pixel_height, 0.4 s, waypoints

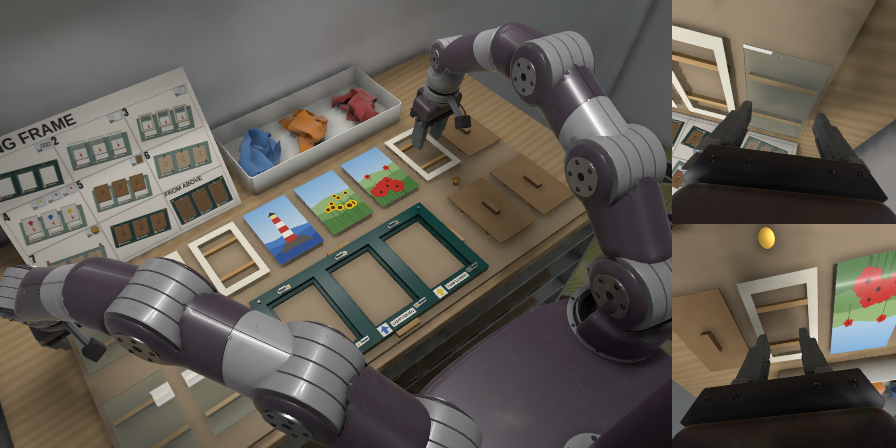R 187 783 878, -8 99 11, -81 0 -58, 42. L -434 790 427, -9 95 31, -81 12 -58, 86. Base. Camera 849, -1 78 63, 100 2 0

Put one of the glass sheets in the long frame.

R426136066 L099326036499499501500 B500500500
